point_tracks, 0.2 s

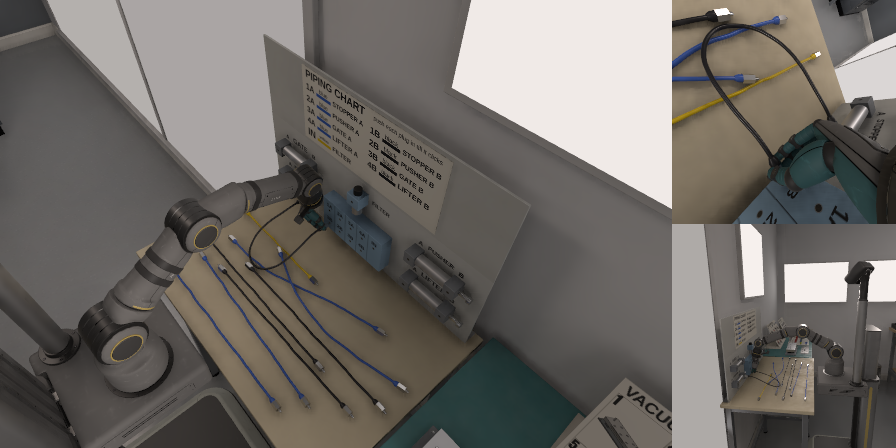R -43 7 1297, 52 66 54, -57 -20 80, 7, tips 13 29 104, 17 49 106, 3 48 105. Base. Camera 1058, 1 -66 -75
0: (295.8, 196.1, 1.232)
1: (322.5, 226.5, 1.286)
2: (317.3, 224.5, 1.308)
3: (0.013, 0.029, 0.104)
4: (0.017, 0.049, 0.106)
5: (0.003, 0.048, 0.105)
base: (0.000, 0.000, 0.000)

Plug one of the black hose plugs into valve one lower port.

0: (296.5, 195.6, 1.233)
1: (322.4, 225.7, 1.290)
2: (318.6, 224.2, 1.306)
3: (0.015, 0.049, 0.097)
4: (0.017, 0.036, 0.102)
5: (0.004, 0.040, 0.101)
